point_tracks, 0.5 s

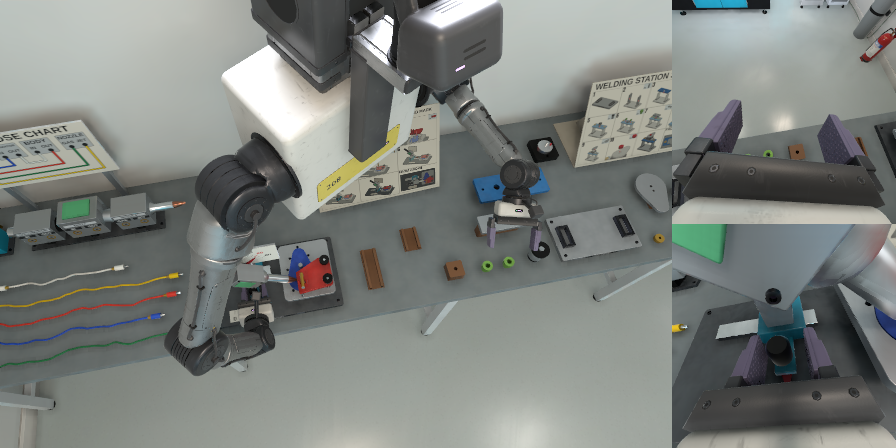R -243 201 1400, -17 -69 70, 98 -17 7, 47. L 443 49 1177, -5 99 16, -99 -6 10, 94. Base. Camera 1411, -1 -42 -91
0: (255.9, 324.2, 1.315)
1: (242.6, 292.4, 1.397)
2: (264.8, 288.3, 1.402)
10: (516.5, 194.9, 1.157)
11: (488.0, 240.9, 1.183)
12: (534.7, 244.0, 1.171)
base: (0.000, 0.000, 0.000)

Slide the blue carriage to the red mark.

0: (256.4, 340.2, 1.271)
1: (242.7, 306.3, 1.352)
2: (265.6, 302.1, 1.357)
10: (516.5, 194.9, 1.157)
11: (488.0, 240.9, 1.182)
12: (534.8, 243.9, 1.171)
